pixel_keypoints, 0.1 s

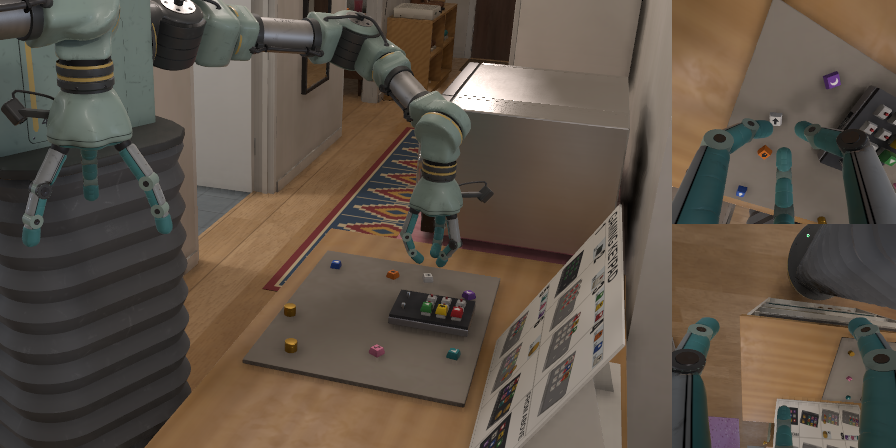R -276 -11 964, -4 92 38, 65 -27 71, 142, tips 0 -82 147, 71 41 147, -71 41 147. L 173 56 1509, -3 92 38, 64 31 -70, 28, tips 0 22 146, 20 -11 146, -19 -11 147. Base. Camera 690, 4 -92 -38

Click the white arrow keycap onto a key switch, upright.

R254334500 L597460512601559511583544512t500500500i500500500m500500500 B500500500
